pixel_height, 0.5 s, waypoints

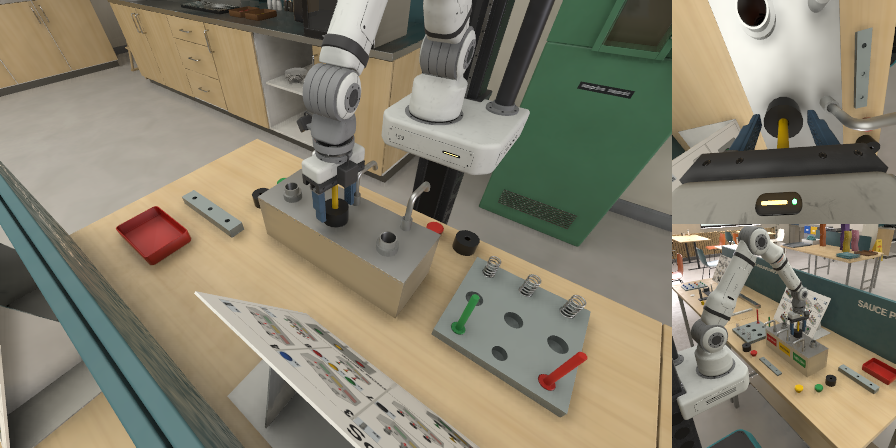R -8 396 456, 0 100 0, 74 0 67, 66. Base. Camera 556, -1 70 72, 100 2 0

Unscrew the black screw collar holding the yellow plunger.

R334206160500550500500 B500500500
